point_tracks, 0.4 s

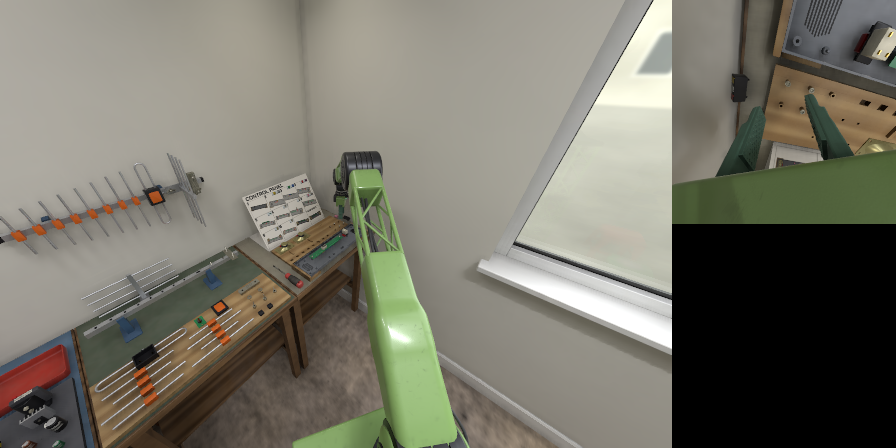R 32 -51 1322, 0 83 56, -18 55 -82, 52. Base. Camera 761, 0 -83 -56
0: (340.7, 196.1, 1.256)
1: (341.4, 211.3, 1.352)
2: (339.5, 217.6, 1.293)
base: (0.000, 0.000, 0.000)

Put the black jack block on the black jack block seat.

0: (340.4, 196.3, 1.259)
1: (341.1, 210.8, 1.359)
2: (340.9, 217.6, 1.300)
